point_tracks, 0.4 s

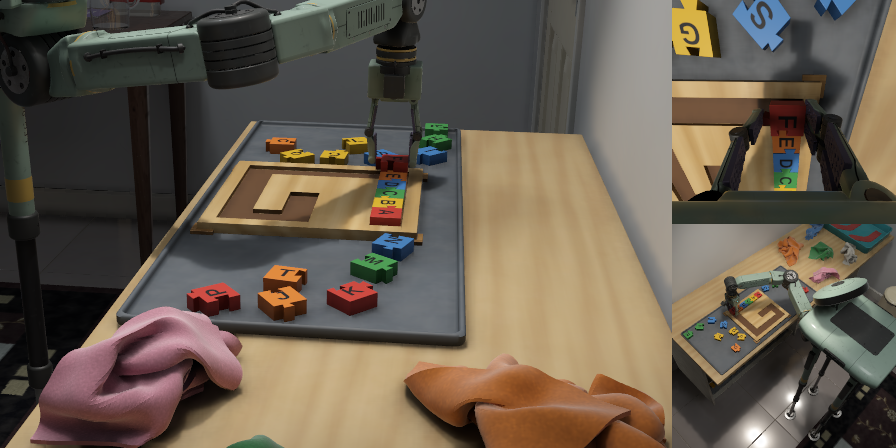R 92 -116 1675, -2 94 34, 99 5 -9, 51. Base. Camera 517, 1 -94 -34
0: (394.4, 78.6, 1.634)
1: (369.8, 150.7, 1.678)
2: (413.7, 152.6, 1.672)
base: (0.000, 0.000, 0.000)

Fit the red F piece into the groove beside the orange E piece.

0: (394.3, 82.7, 1.636)
1: (372.4, 154.8, 1.680)
2: (410.9, 156.4, 1.674)
